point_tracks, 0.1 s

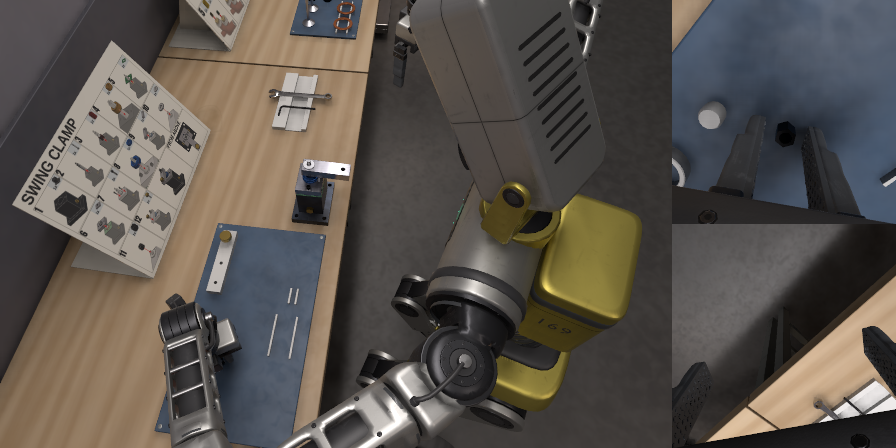R 167 -332 954, 2 50 86, -65 66 -37, 110. L -223 260 874, 3 50 86, 91 -36 18, 29. Base. Camera 898, -2 -50 -87
0: (423.2, 11.6, 0.850)
1: (433.0, 47.2, 0.978)
2: (396.3, 80.7, 0.930)
10: (200.3, 341.8, 0.771)
11: (230.1, 354.0, 0.879)
12: (205.7, 364.7, 0.870)
base: (0.000, 0.000, 0.000)

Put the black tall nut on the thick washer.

0: (423.3, 11.5, 0.850)
1: (433.0, 47.2, 0.978)
2: (396.3, 80.7, 0.930)
10: (200.2, 342.0, 0.770)
11: (230.1, 354.0, 0.878)
12: (205.6, 364.5, 0.870)
